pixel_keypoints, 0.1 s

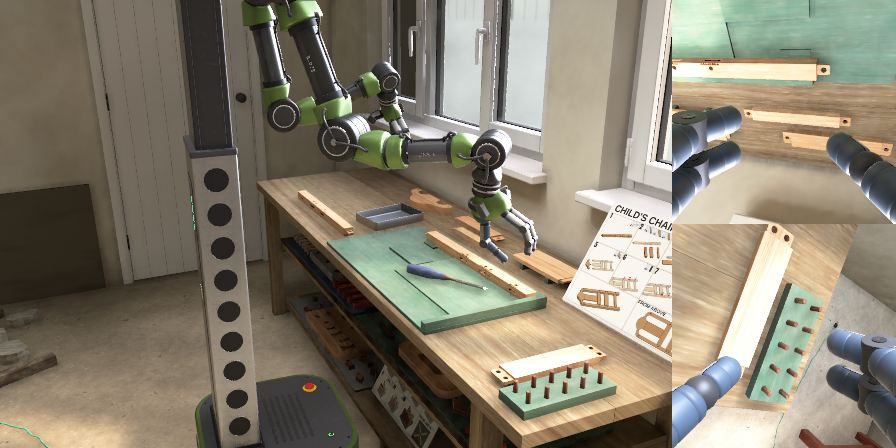R 395 61 1404, 49 87 2, 64 -35 -68, 50, tips 0 -34 145, 12 33 147, -12 33 147. L 218 -256 2089, 34 93 13, -15 -8 99, 50, tips 0 34 145, 12 -33 146, -12 -33 146. Base. Camera 774, -3 -95 -32

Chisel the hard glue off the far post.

R660458505673535508697524502t500500500i500500500m500500500 L560332483568386486573386481t500499500i500500500m500500500 B500500500
